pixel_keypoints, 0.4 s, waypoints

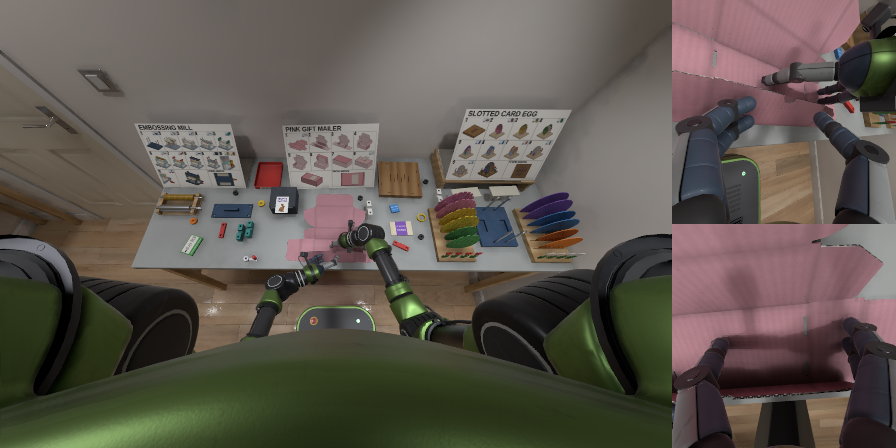R 53 97 990, 2 27 96, 100 0 -2, 126, tips 0 -72 145, 12 70 147, -12 73 146. L -33 140 919, 50 -33 80, 81 -14 -56, 64, tips 0 42 146, 12 -38 146, -12 -41 146. Base. Head 0 64. Camera 951, 0 -43 -90

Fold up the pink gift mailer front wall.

R513525505497533504526533505t500506502i500500500m500491503 L470593465498575474478571476t500504500i500493500m500496500 E500500
